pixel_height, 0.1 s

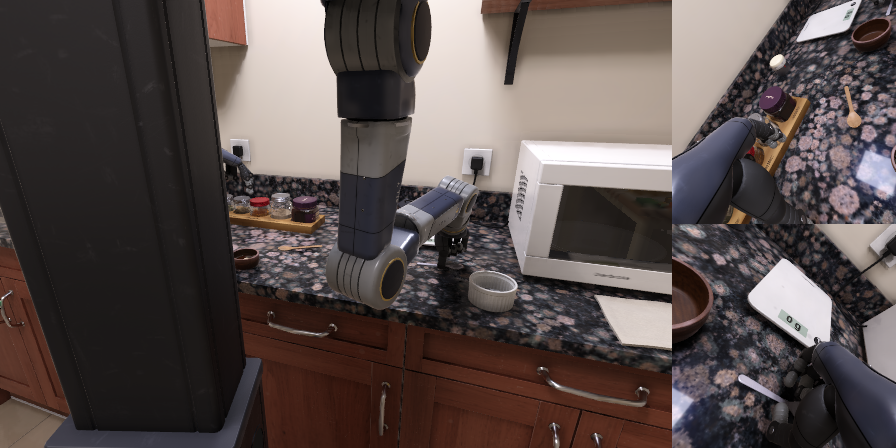R 257 405 803, 0 100 0, 32 0 95, 11, tips 17 29 106, 18 65 108, 7 44 74, -9 40 65, -22 40 58. L -289 257 956, 0 100 -3, -81 -1 -59, 95, tips 15 9 124, 24 -101 125, 6 -102 125, -10 -40 66, -21 -39 60. Base. Camera 409, 0 35 94, 100 1 0

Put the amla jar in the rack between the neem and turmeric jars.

R441255026500500500501t500500500i501500500r500500501l501499502 L230191151500500500501t500500500m500500500r500500499l501500499 B500500500
